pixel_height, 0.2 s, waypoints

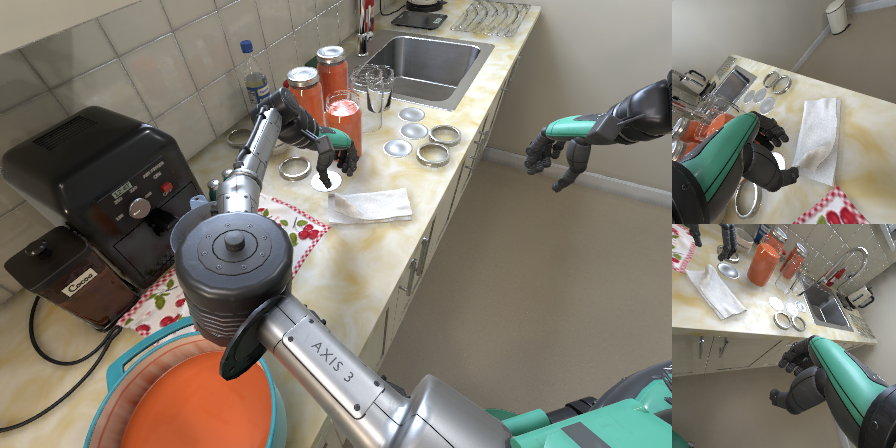R 343 411 440, 0 100 -1, -38 1 92, 36, tips 15 21 124, 21 72 125, 4 72 125, -13 73 122, -27 75 109. L -30 472 539, 0 100 0, -76 0 -65, 41, tips 15 -19 124, 21 -75 125, 4 -75 125, -12 -75 121, -28 -78 109. Camera 576, -6 76 65, 100 7 0

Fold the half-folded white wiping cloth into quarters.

R546175165500500500501t500500500i500501500m500501500r500500500l500500500 L338178093500481500499t500500500i500500500m500500500r500500500
